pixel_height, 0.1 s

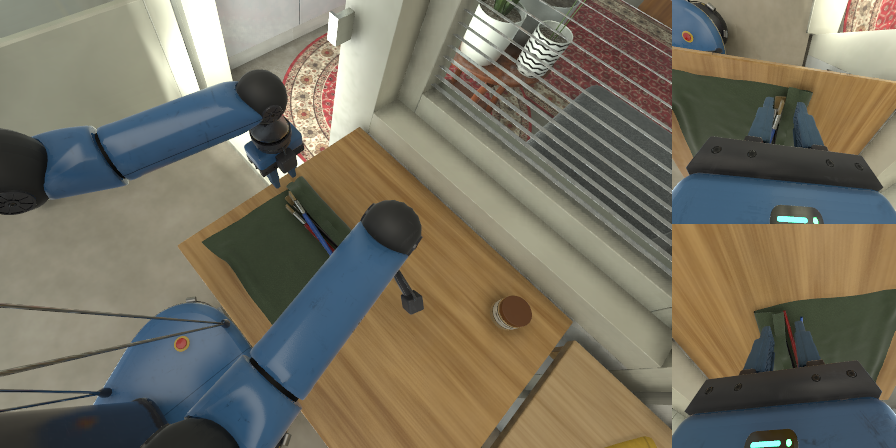R 120 601 193, 7 100 7, -76 10 -65, 31. L -55 599 398, 8 99 6, 76 -10 64, 30. Base. Camera 679, 9 90 43, 100 -9 0

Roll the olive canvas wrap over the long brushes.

R374272070495500505500 L283171072495500507500 B500500500
